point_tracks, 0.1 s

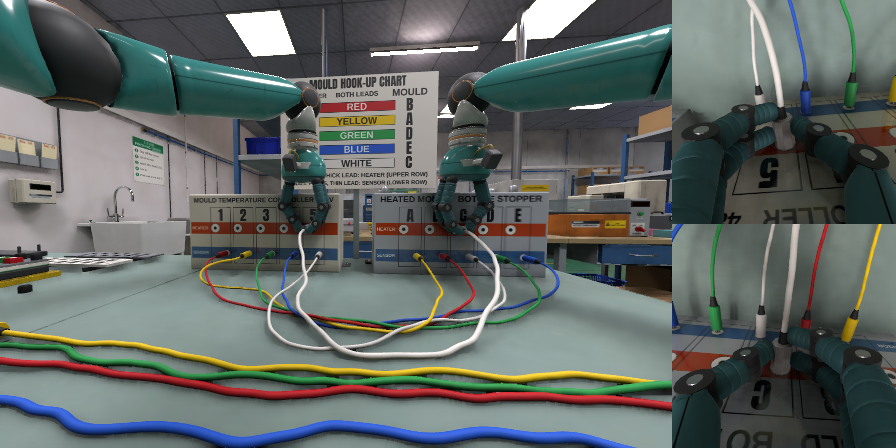R 240 5 432, 1 99 14, -100 2 -6, 10, tips 0 -16 145, 12 10 146, -12 11 146. L -64 3 459, 0 99 14, -97 -3 23, 9, tips 0 13 145, 12 -12 146, -12 -13 146. Base. Camera 128, 0 -100 -5
0: (464.2, 161.5, 0.415)
1: (467.1, 225.4, 0.433)
2: (452.2, 225.7, 0.431)
3: (0.000, -0.016, 0.145)
4: (0.012, 0.010, 0.146)
5: (-0.012, 0.011, 0.146)
10: (302.4, 164.3, 0.442)
11: (297.2, 224.3, 0.462)
12: (310.6, 224.7, 0.455)
13: (0.000, 0.013, 0.145)
14: (0.012, -0.012, 0.146)
15: (-0.012, -0.013, 0.146)
base: (0.000, 0.000, 0.000)

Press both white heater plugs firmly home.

0: (462.8, 162.1, 0.419)
1: (463.2, 225.3, 0.438)
2: (453.3, 225.5, 0.436)
3: (0.000, 0.007, 0.133)
4: (0.012, -0.008, 0.137)
5: (-0.012, -0.008, 0.137)
10: (303.7, 165.4, 0.448)
11: (300.7, 224.6, 0.467)
12: (309.8, 224.9, 0.463)
13: (0.000, -0.013, 0.130)
14: (0.012, 0.007, 0.137)
15: (-0.012, 0.007, 0.137)
